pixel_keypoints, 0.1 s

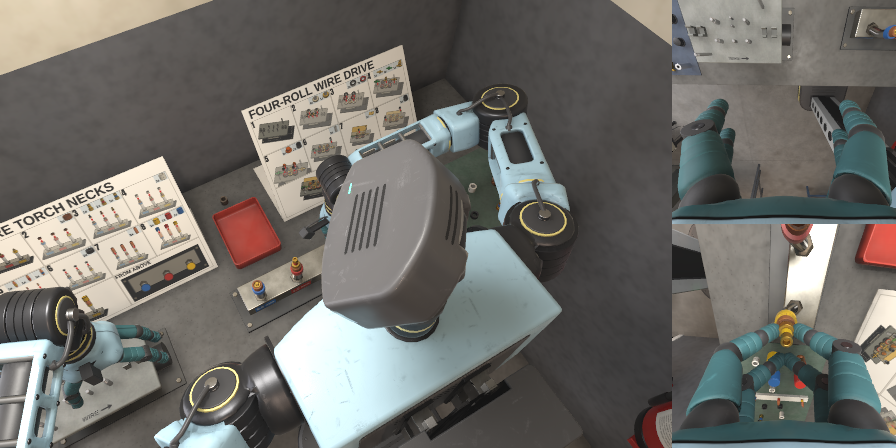R 12 34 1060, 3 50 87, -57 -70 42, 10, tips 19 -11 131, 19 16 131, -19 5 130, -19 -5 130. L -329 216 745, 2 50 86, 87 -43 23, 112, tips 19 66 131, 19 -66 131, -19 -66 131, -19 66 131. Base. Camera 1079, -2 -50 -86

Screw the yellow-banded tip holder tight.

R505482497507532499505520496t500522488i500467480m500471479r500529478 L244678500323681500238746500 B500500500
